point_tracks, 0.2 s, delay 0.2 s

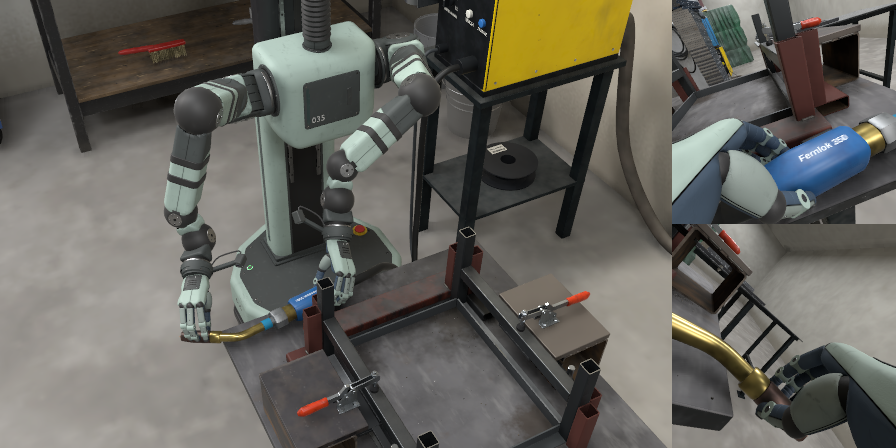R -262 217 1505, 13 98 13, -12 15 -98, 16, tips 15 24 104, 20 53 106, 3 52 104, -10 51 102. L -26 146 1572, -42 87 27, -56 -48 68, 36, tips 12 -14 104, 17 -63 105, 3 -62 105, -11 -61 102. Camera 1875, -1 -75 -67
0: (193.6, 273.7, 1.490)
1: (205.4, 330.2, 1.523)
2: (200.1, 335.4, 1.488)
3: (0.015, 0.024, 0.104)
4: (0.020, 0.053, 0.106)
5: (0.003, 0.052, 0.104)
6: (-0.010, 0.051, 0.102)
10: (347.2, 243.9, 1.540)
11: (315.2, 286.4, 1.591)
12: (329.9, 301.2, 1.553)
13: (0.012, -0.014, 0.104)
14: (0.017, -0.063, 0.105)
15: (0.003, -0.062, 0.105)
16: (-0.011, -0.061, 0.102)

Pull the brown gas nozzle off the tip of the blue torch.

0: (188.8, 274.0, 1.490)
1: (198.9, 331.7, 1.515)
2: (195.8, 334.7, 1.495)
3: (0.018, 0.061, 0.086)
4: (0.017, 0.030, 0.096)
5: (0.003, 0.044, 0.100)
6: (-0.010, 0.046, 0.100)
10: (348.3, 243.8, 1.540)
11: (318.4, 288.4, 1.586)
12: (329.5, 299.2, 1.558)
13: (0.016, -0.051, 0.090)
14: (0.017, -0.040, 0.098)
15: (0.004, -0.050, 0.101)
16: (-0.010, -0.055, 0.100)
